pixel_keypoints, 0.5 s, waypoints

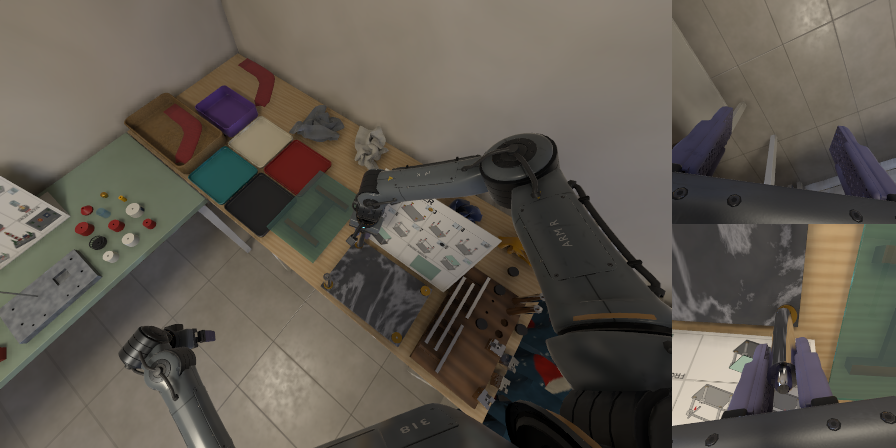R 93 30 872, 0 38 92, -92 -36 15, 24. L -420 349 748, 0 38 92, -96 27 -11, 94. Base. Head -17 68. Camera 987, 0 -38 -92

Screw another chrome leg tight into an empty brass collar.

R530490511530513511521508509 L334677500 B500500500
